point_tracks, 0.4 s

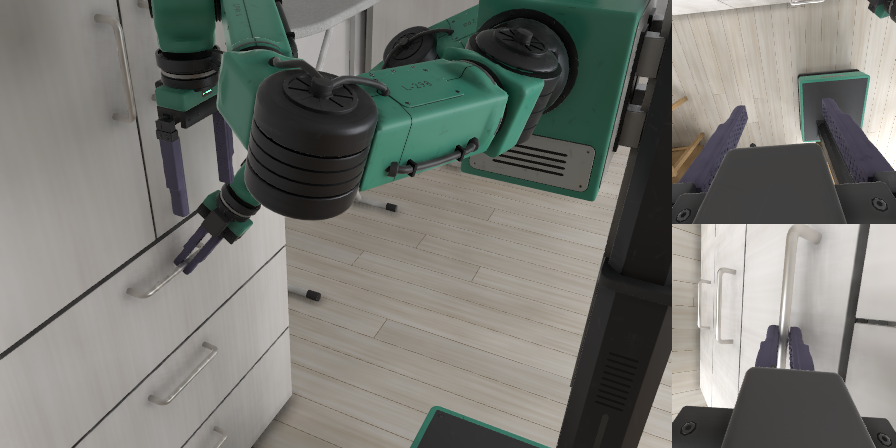R -257 67 1162, -63 67 39, -72 -69 1, 11. L -160 -43 826, 0 85 53, 46 -47 75, 80. Camera 1369, 0 -85 -53
0: (224.7, 214.9, 1.115)
1: (191.2, 268.1, 1.162)
2: (178.3, 255.7, 1.162)
10: (192.2, 94.0, 0.762)
11: (227.0, 170.6, 0.863)
12: (176.9, 206.2, 0.788)

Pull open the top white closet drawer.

0: (231.2, 217.6, 1.110)
1: (196.2, 269.6, 1.157)
2: (187.6, 261.6, 1.158)
10: (191.4, 94.2, 0.762)
11: (226.4, 170.7, 0.863)
12: (176.2, 206.3, 0.788)
